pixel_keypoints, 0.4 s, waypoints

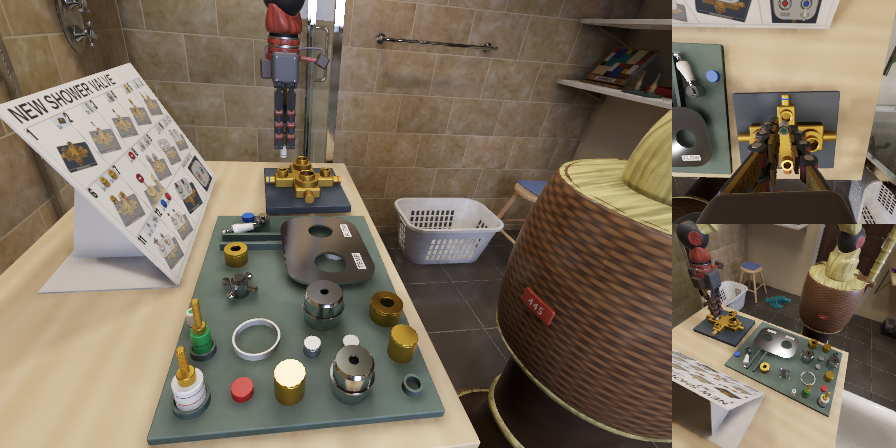R -118 -193 769, -7 86 50, -22 -51 83, 13. Camera 372, 8 -86 -51

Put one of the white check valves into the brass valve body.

R446306524447389525446385517
